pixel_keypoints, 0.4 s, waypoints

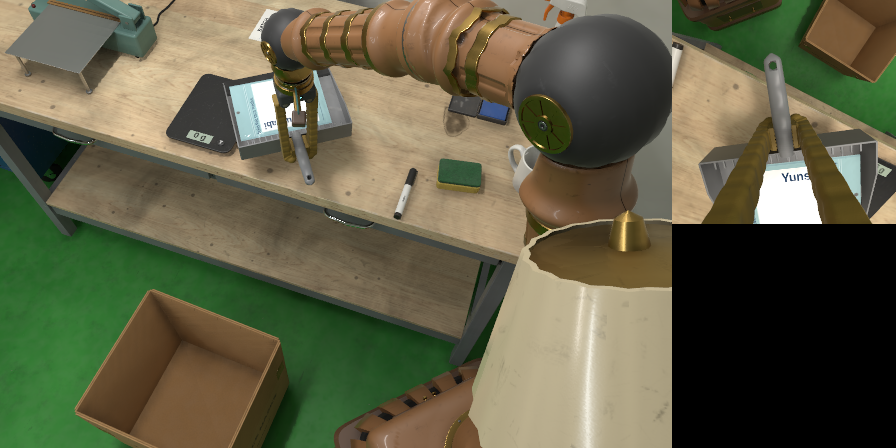R -77 -157 1217, -2 43 90, -96 23 -13, 17. Camera 1979, 0 -52 -86

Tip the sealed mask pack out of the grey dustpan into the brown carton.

R430393460438438463429444463
